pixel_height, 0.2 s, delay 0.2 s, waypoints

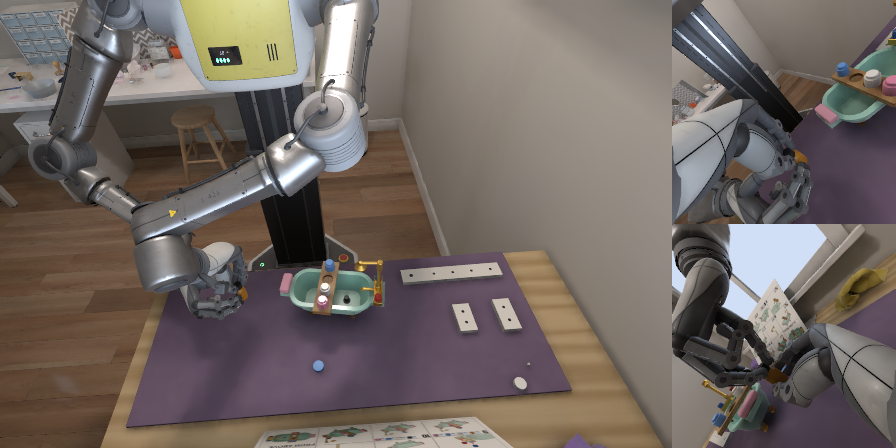R -263 674 434, 99 9 6, 6 0 -100, 17, tips 16 32 134, 26 65 135, 8 66 135, -11 46 60. L -255 635 440, 0 100 1, -25 1 -97, 6, tips 16 -36 135, 26 -60 136, 6 -58 135, -11 -47 60. Base. Camera 780, -4 72 69, 100 5 0

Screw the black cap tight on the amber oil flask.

R236294106500500501486t497530488i497486495m498485493r500500500 L236282145499552500494t499488496i498508497m500502499r500500500 B500500500
